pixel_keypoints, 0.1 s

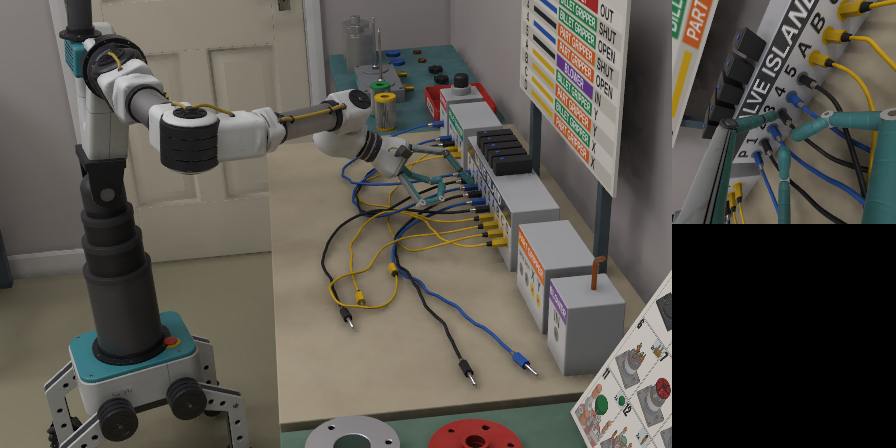R 260 -73 1920, 89 37 26, -45 82 36, 20, tips 0 -17 205, 14 8 146, -13 8 146. Base. Camera 877, -6 -89 -45

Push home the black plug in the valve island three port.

R565403495620426496612446495t500512497i500500501m500499500 B500500500
